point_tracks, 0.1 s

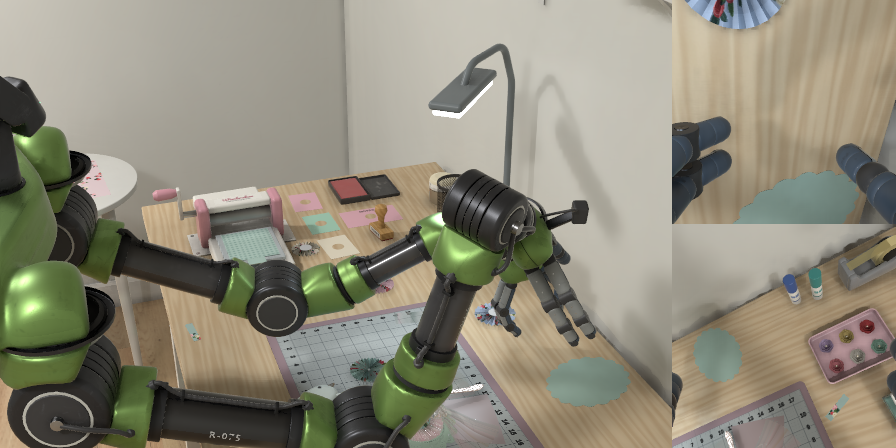R 303 88 1260, 59 66 47, -5 61 -79, 126, tips 0 -75 146, 12 74 147, -12 74 147. L 346 161 1688, 28 85 44, 93 -35 8, 66, tips 0 42 146, 12 -41 147, -12 -41 147. Camera 993, -3 -89 -46
0: (522.6, 230.3, 1.204)
1: (560.9, 255.1, 1.318)
2: (577.3, 330.0, 1.202)
3: (0.000, -0.075, 0.146)
4: (0.012, 0.074, 0.147)
5: (-0.012, 0.074, 0.147)
10: (520.4, 257.7, 1.635)
11: (556.8, 306.8, 1.691)
12: (511.2, 324.5, 1.685)
13: (0.000, 0.042, 0.146)
14: (0.012, -0.041, 0.147)
15: (-0.012, -0.041, 0.147)

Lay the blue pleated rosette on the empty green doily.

0: (522.6, 230.4, 1.204)
1: (560.9, 255.2, 1.318)
2: (577.3, 330.1, 1.202)
10: (513.7, 249.1, 1.660)
11: (545.7, 298.1, 1.725)
12: (497.8, 316.4, 1.706)
13: (0.000, 0.047, 0.145)
14: (0.012, -0.046, 0.146)
15: (-0.012, -0.046, 0.146)
